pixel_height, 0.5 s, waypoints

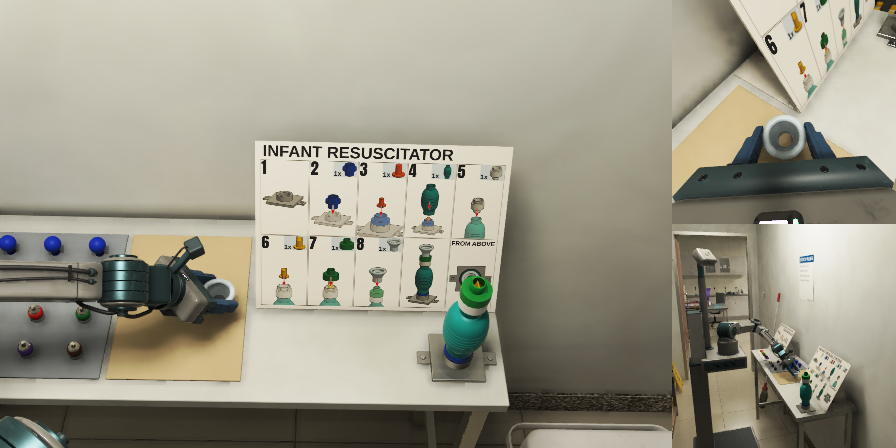R -158 1129 764, 52 73 44, 63 1 -78, 57. Camera 1188, 3 77 63, 100 -4 0

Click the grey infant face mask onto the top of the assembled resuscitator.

R258298110500514500490
